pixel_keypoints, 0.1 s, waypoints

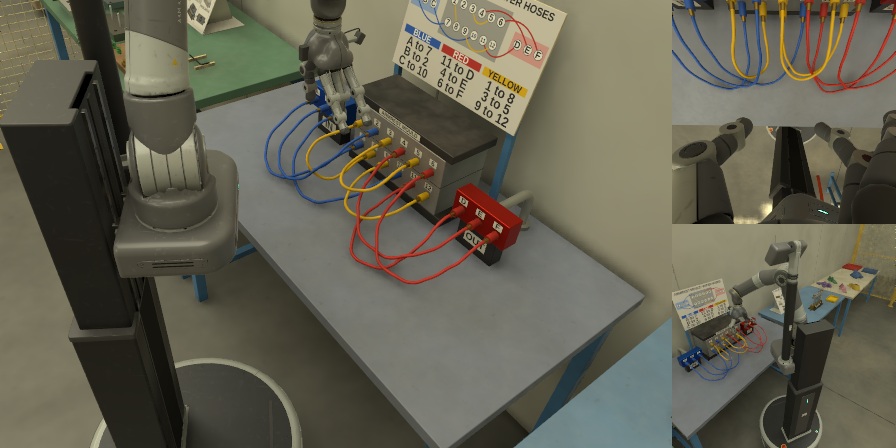R -28 -276 1328, -5 74 67, 56 58 -59, 85, tips 0 -55 176, 30 125 157, 0 53 178, -30 125 157. Base. Camera 1026, 5 -74 -67

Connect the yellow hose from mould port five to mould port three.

done
